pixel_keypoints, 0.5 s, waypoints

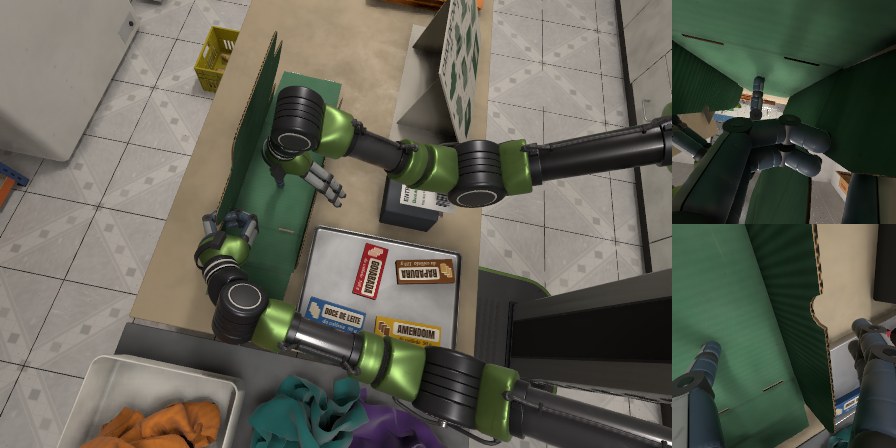R -59 -73 751, 27 46 85, 88 25 -41, 126, tips 0 -75 145, 12 74 147, -12 73 146. L -182 -28 708, 16 -69 70, -99 -14 9, 1, tips 0 39 146, 12 21 103, -12 21 103. Base. Camera 727, 5 -34 -94

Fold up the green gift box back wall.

R450402529451445522501461516t500506503i500500500m500500500 L393546504410477503417478504t500492499i500500500m500500500 B500500500
